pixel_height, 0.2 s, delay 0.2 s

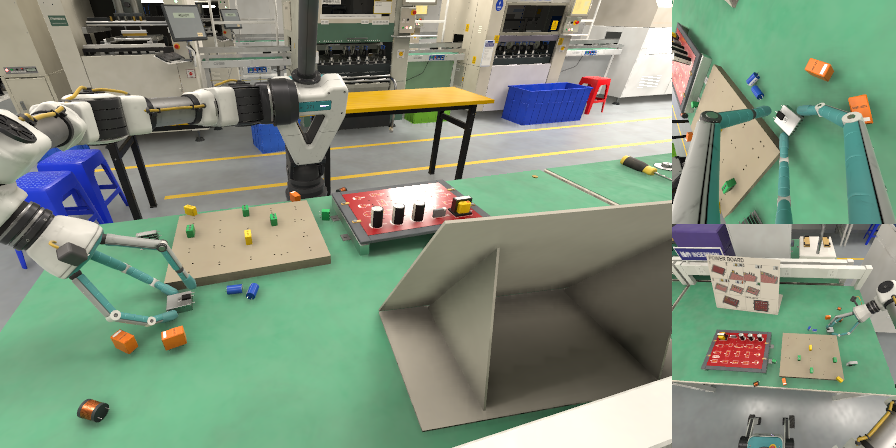R -263 397 414, 60 77 22, -72 64 -26, 46, tips 0 -29 199, 26 15 200, -25 15 199. Base. Camera 398, 0 53 85, 100 0 0

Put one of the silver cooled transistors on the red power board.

R177297000500500500501t500499500i501502500m499500500 B500500500
